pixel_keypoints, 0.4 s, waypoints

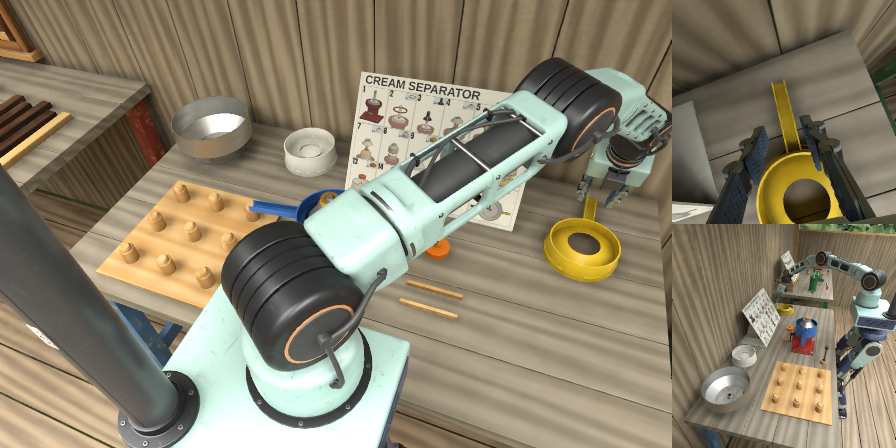R 572 -61 1007, 23 38 90, 89 30 -35, 44. Base. Camera 815, -7 -68 -73

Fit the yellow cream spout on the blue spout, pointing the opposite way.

R765452544736480539766493540 B500500500
